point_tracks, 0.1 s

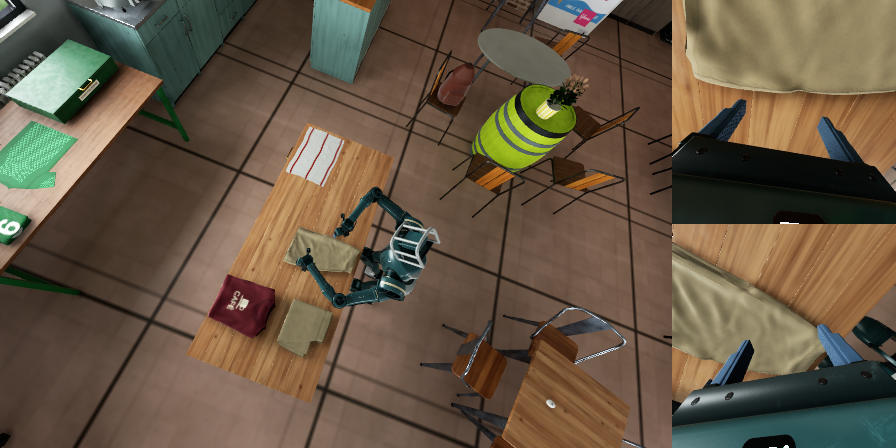R 35 65 1873, -17 30 94, 90 -35 27, 90. L -204 288 1863, -15 34 93, 93 38 1, 101. Base. Camera 2724, 15 -34 -93
0: (343.9, 227.7, 1.760)
1: (332.9, 235.7, 1.858)
2: (347.6, 229.8, 1.888)
10: (305.2, 262.5, 1.752)
11: (312.7, 269.6, 1.864)
12: (295.9, 262.8, 1.863)
base: (0.000, 0.000, 0.000)

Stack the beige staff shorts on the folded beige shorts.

0: (341.3, 227.7, 1.772)
1: (330.1, 234.6, 1.872)
2: (345.6, 231.0, 1.898)
10: (306.3, 261.9, 1.755)
11: (313.3, 268.9, 1.867)
12: (297.3, 262.4, 1.866)
